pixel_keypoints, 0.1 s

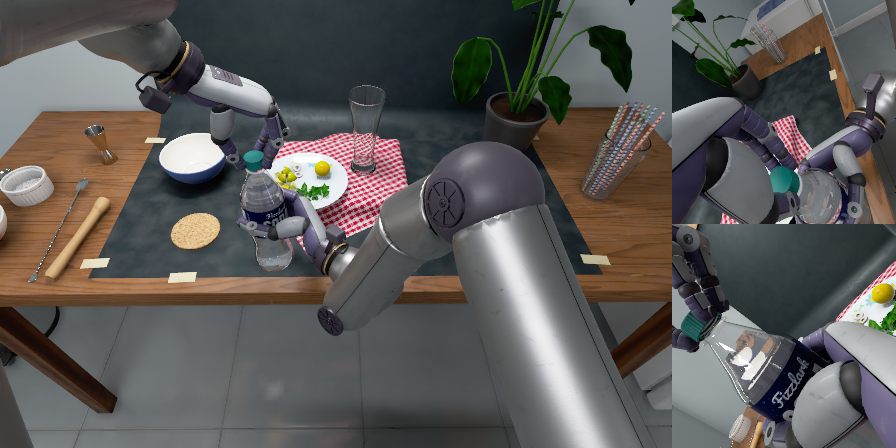R -150 -19 690, -100 -7 6, 9 -72 69, 41, tips 17 28 135, 26 89 138, 6 83 137, -15 87 133. L -123 -96 608, 0 68 73, -93 27 -25, 22, tips 12 -32 136, 24 -68 137, 6 -74 138, -13 -65 134. Camera 635, -1 -67 -74

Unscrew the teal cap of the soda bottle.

R483492499411498509417471494t500524493i501478497m500492498r497494500 L402295499408409501425400500t511466486i498520492m500516494r500500500
